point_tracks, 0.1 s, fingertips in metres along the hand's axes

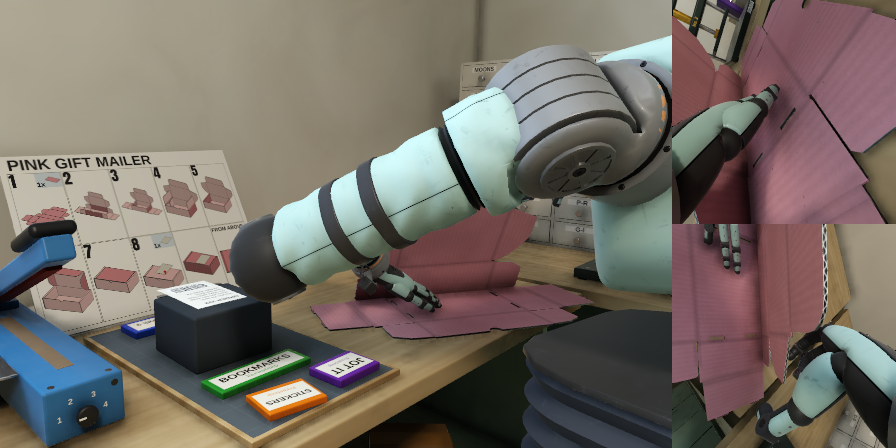R 355 -26 990, 45 88 18, -71 22 67, 39, tips 12 4 97, 12 74 98, 5 37 62. L 100 165 970, -8 90 43, -91 11 -40, 26, tips 47 -87 63, 22 -121 81, 4 -129 85. Base. Camera 1118, 1 -98 -17
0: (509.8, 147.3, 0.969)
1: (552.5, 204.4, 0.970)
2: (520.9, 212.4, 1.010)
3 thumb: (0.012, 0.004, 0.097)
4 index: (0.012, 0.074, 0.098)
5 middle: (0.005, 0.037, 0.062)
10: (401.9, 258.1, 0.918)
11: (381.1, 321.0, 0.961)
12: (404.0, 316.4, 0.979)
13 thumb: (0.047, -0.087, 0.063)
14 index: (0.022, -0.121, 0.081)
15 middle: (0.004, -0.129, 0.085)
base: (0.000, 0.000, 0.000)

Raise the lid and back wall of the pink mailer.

0: (502.4, 141.0, 0.996)
1: (541.3, 199.0, 0.993)
2: (511.4, 205.7, 1.035)
4 index: (0.013, 0.074, 0.098)
5 middle: (0.005, 0.036, 0.062)
10: (403.5, 261.7, 0.921)
11: (384.1, 323.5, 0.965)
12: (399.4, 321.1, 0.977)
14 index: (0.025, -0.112, 0.090)
15 middle: (0.004, -0.126, 0.088)
